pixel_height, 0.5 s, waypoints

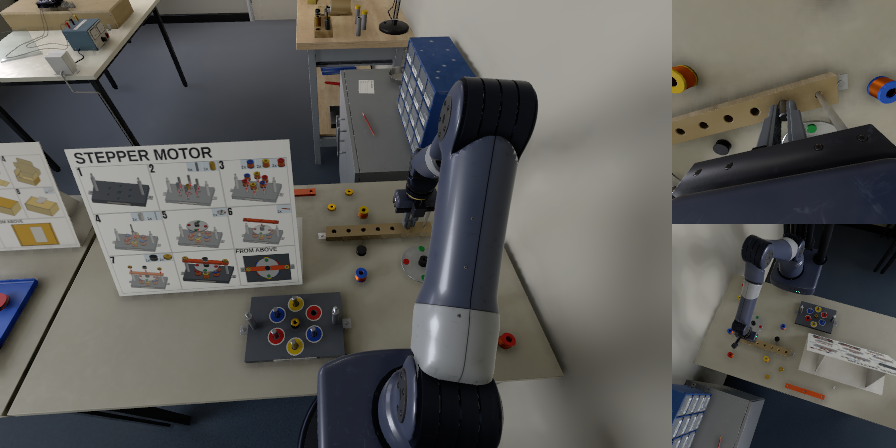R 214 710 541, 0 100 -1, 100 0 7, 11. Base. Head -3 53. Camera 758, 0 80 60, 100 0 0

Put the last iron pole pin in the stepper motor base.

R400221094500500500490 B500500500 E500500
